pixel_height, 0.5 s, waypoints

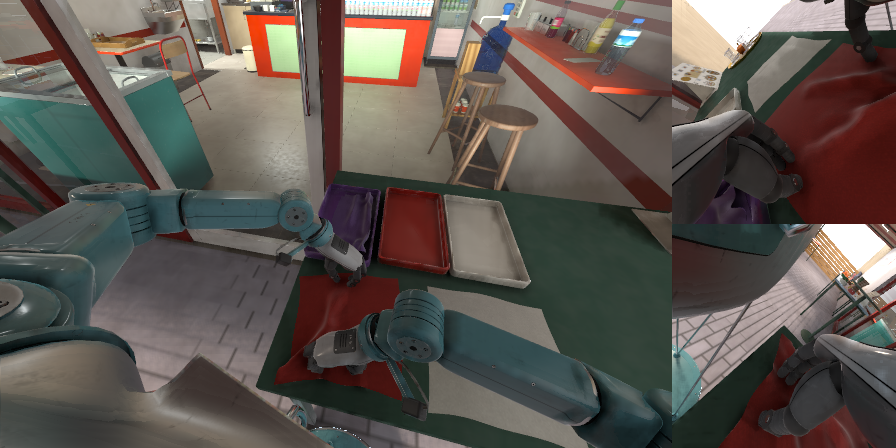R 1 521 128, 1 100 0, -99 1 12, 48, tips 15 16 125, 21 79 125, 4 79 125. L 19 521 316, 0 100 0, -98 0 21, 17, tips 15 -31 124, 21 -63 126, 4 -63 126. Base. Head 28 46. Camera 536, 0 72 69, 100 0 0

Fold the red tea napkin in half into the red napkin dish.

R339366014500500500452t503536490i499474495m500486497 L343279013500500500501t500501500i500500500m501499500 B500500500
